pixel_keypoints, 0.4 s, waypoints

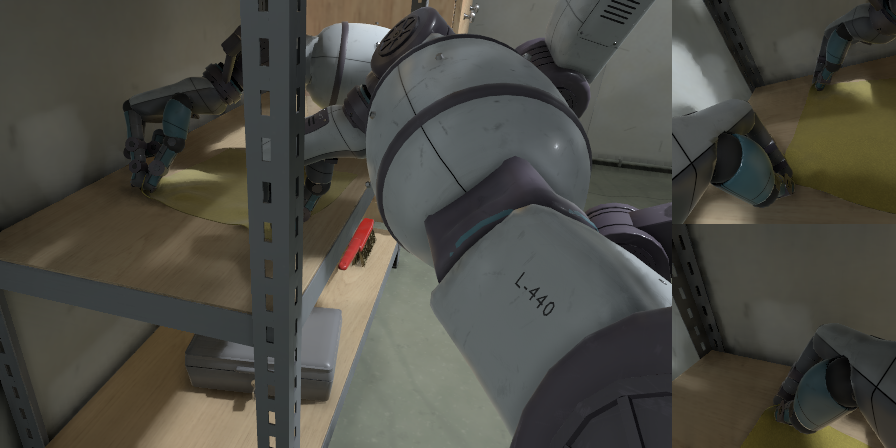R -279 -68 733, -21 97 -13, -97 -20 11, 0, tips 17 47 154, 27 59 153, 9 56 79. L -63 -5 635, -16 77 62, 98 5 18, 0, tips 21 -50 153, 25 -67 155, 9 -54 86. Camera 757, 4 -89 -45

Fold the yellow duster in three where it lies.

R327312500313432499297427500t505502498i499505501m500499505 L459366499t502486495i504514495m500500499
